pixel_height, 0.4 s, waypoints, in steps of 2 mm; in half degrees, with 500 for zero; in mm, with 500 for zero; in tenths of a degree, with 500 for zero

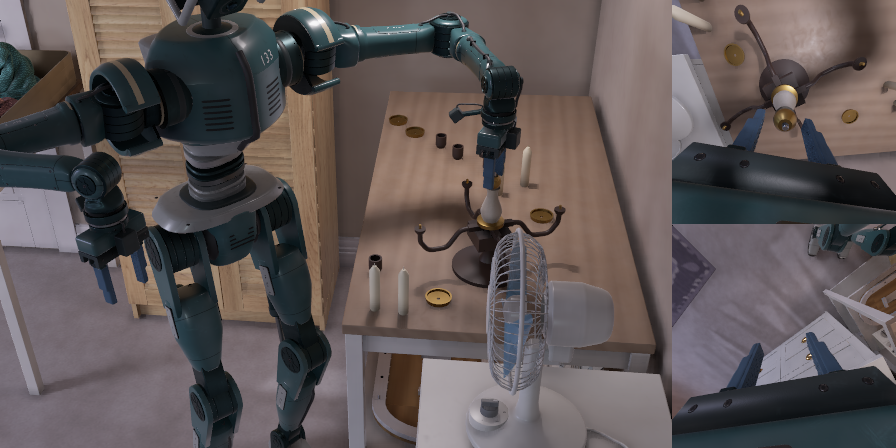R -384 858 1154, 7 100 -6, 58 1 81, 60. L 297 886 1536, 0 100 0, 46 0 89, 52. Base. Camera 1940, -2 54 84, 100 3 0

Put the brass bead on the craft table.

R125285541 L493180520500500500500 B500500500
